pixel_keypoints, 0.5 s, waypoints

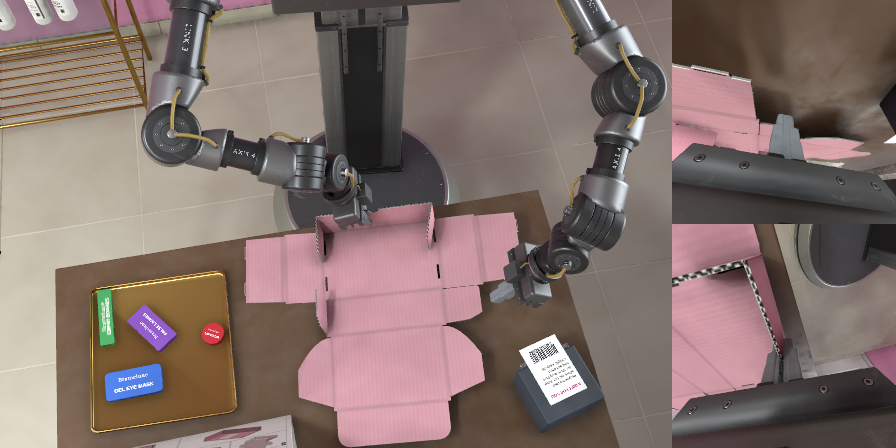R 60 -12 1724, 40 40 82, -5 -89 46, 3. L 314 140 1635, -46 48 75, 6 86 -51, 0. Base. Camera 2391, -4 -45 -89

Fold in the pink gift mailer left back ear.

R506453500529495501528484499 L672576510636623510635609510
